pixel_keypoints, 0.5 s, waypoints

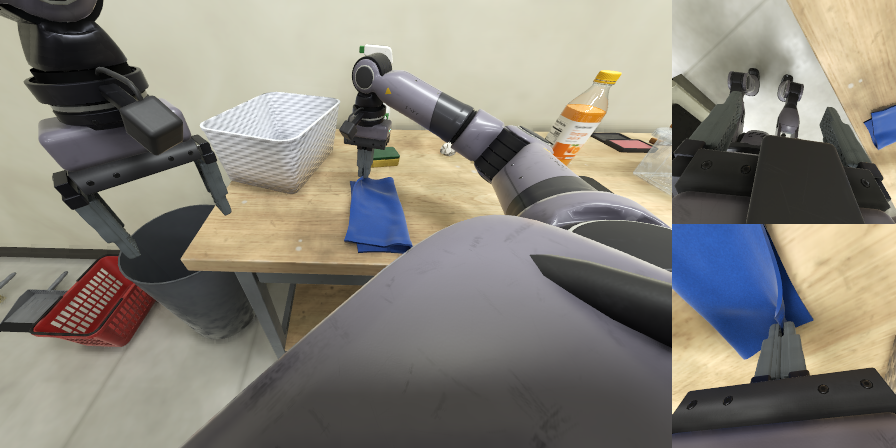R 71 -134 589, 1 73 68, -93 -24 28, 4. L -188 -3 280, 0 73 68, 73 -47 50, 94. Camera 351, 0 -73 -68

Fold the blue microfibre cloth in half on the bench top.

R527356518533430510515424521 L278338500
